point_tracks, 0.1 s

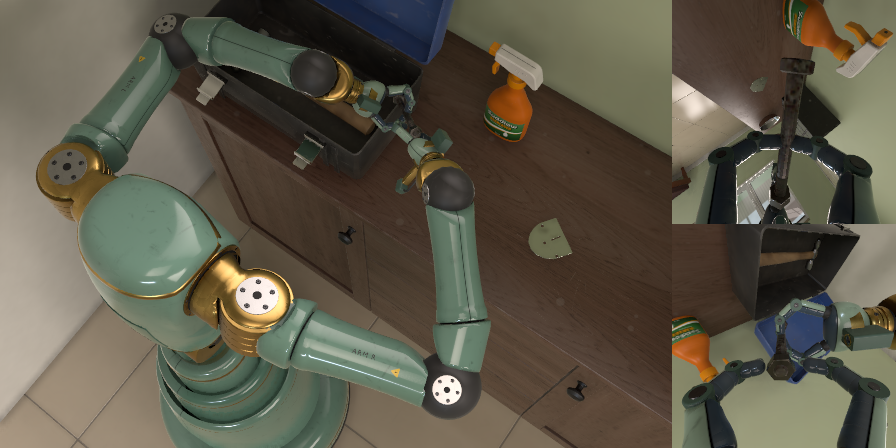R 113 -141 1182, -20 -58 79, -81 -36 -46, 26, tips 0 -19 85, 0 18 84. L 113 -165 1224, 84 30 45, 49 -77 -41, 3, tips 0 9 84, 0 -5 84. Camera 1337, -6 -36 -93
0: (435.3, 170.1, 1.087)
1: (423.0, 134.3, 1.192)
2: (399.4, 121.3, 1.171)
3: (0.000, -0.019, 0.085)
4: (0.000, 0.018, 0.084)
10: (343.2, 86.1, 1.171)
11: (412.5, 109.6, 1.220)
12: (404.7, 121.7, 1.229)
13: (0.000, 0.009, 0.084)
14: (0.000, -0.005, 0.084)

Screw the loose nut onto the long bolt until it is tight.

0: (435.2, 170.7, 1.087)
1: (426.2, 128.5, 1.188)
2: (396.6, 127.9, 1.177)
3: (0.000, -0.019, 0.084)
4: (0.000, 0.019, 0.084)
10: (343.1, 86.1, 1.171)
11: (412.1, 110.3, 1.220)
12: (405.2, 121.0, 1.228)
13: (0.000, -0.005, 0.073)
14: (0.000, 0.016, 0.063)
